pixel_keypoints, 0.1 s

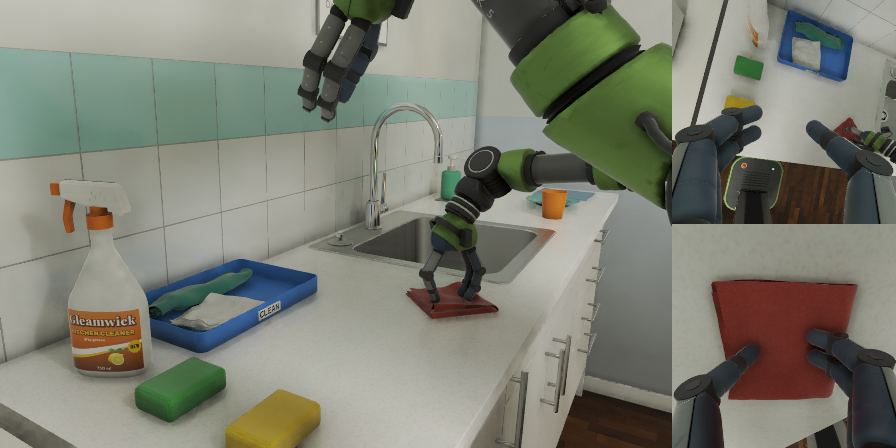R 215 130 1002, 0 97 24, 93 -9 36, 47, tips 0 -33 146, 12 31 146, -12 31 147. L -3 -138 574, -33 77 55, 41 -41 82, 44, tips 0 31 145, 12 -30 147, -12 -30 147. Base. Camera 381, 1 -97 -24

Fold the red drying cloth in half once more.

R616511500597608498630600501t500500499i500499500m500501500 L537142500509297503483318497t500500500i500500500m500500500 B500500500
